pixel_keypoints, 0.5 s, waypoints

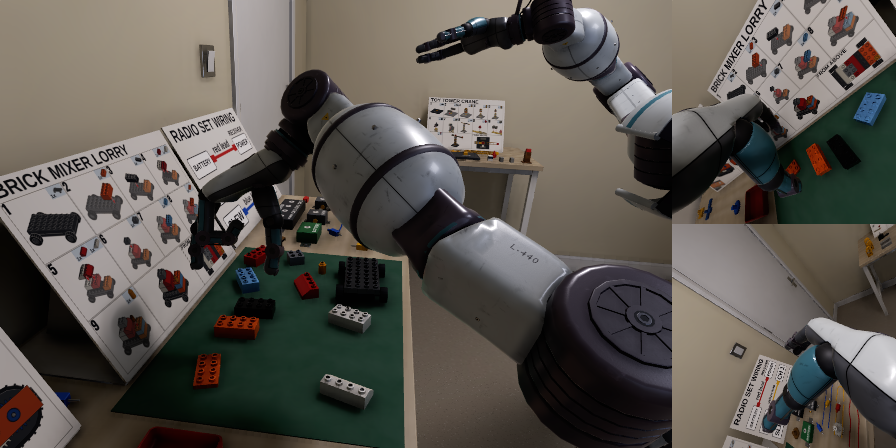R 225 -417 1028, -96 26 -8, -12 -14 98, 119, tips 21 -14 152, 30 130 154, 6 130 155. L -151 54 654, -6 100 7, 100 7 -4, 61, tips 22 -3 153, 22 -113 154, 8 -54 93. Base. Camera 414, 4 -94 -35

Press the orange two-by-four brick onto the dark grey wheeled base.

R643215500606220500586243500 L406498573424616540375611541t500500500i500500500m501500500 B500500500
